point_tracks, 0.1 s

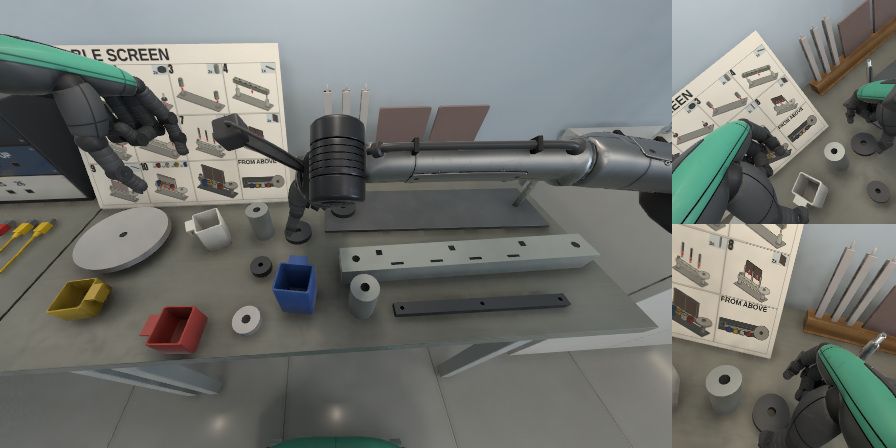R -71 -20 405, -37 59 72, 14 -73 67, 44, tips 15 6 125, 15 87 126, 6 43 75, -10 40 66, -21 39 60. L -221 -77 281, 14 68 72, -17 74 -66, 43, tips 15 -7 124, 15 -87 125, 6 -43 74, -10 -41 66, -21 -39 60. Base. Head 0 26. Camera 349, 0 -67 -74
0: (316.4, 159.6, 0.319)
1: (290.8, 225.0, 0.384)
2: (299.8, 200.2, 0.427)
3: (0.015, 0.006, 0.125)
4: (0.015, 0.087, 0.126)
5: (0.006, 0.043, 0.075)
6: (-0.010, 0.040, 0.066)
7: (-0.021, 0.039, 0.060)
10: (61.3, 40.5, 0.195)
11: (140.5, 176.5, 0.261)
12: (175.1, 148.3, 0.302)
13: (0.015, -0.007, 0.124)
14: (0.015, -0.087, 0.125)
15: (0.006, -0.043, 0.074)
16: (-0.010, -0.041, 0.066)
17: (-0.021, -0.039, 0.060)
base: (0.000, 0.000, 0.000)
head: (-0.001, 0.454)

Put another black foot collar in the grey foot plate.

0: (316.5, 161.6, 0.322)
1: (291.1, 226.3, 0.386)
2: (300.0, 201.4, 0.429)
6: (-0.010, 0.040, 0.067)
10: (61.1, 40.4, 0.195)
11: (140.5, 176.3, 0.261)
12: (174.9, 148.4, 0.302)
13: (0.016, -0.007, 0.124)
17: (-0.021, -0.039, 0.059)
